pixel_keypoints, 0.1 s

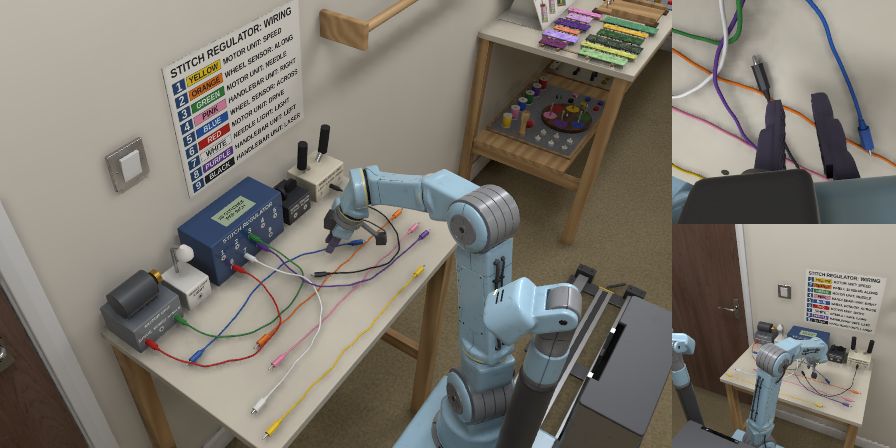R -13 52 1452, -40 68 61, -2 -68 74, 21. Base. Camera 1939, -1 -74 -67

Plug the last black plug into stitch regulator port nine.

R512493495492557493490538493 B500500500
